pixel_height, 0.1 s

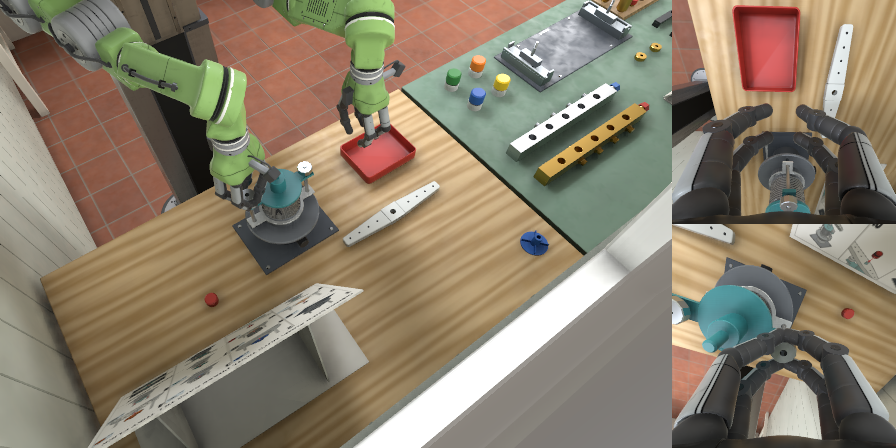R -169 718 499, 0 100 0, -54 0 -84, 0, tips 19 -4 145, 18 5 145, -18 4 144, -18 -6 145. L 52 730 670, 0 100 0, 58 0 -82, 25, tips 18 20 147, 18 -21 147, -18 -21 147, -18 20 147. Base. Camera 901, 0 85 52, 100 0 0

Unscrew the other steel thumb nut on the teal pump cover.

R246193189500500500501t499505498i500489495m500491496r500511495 L360131172500506500501t500500500i500500500m500500500r500500500 B500500500
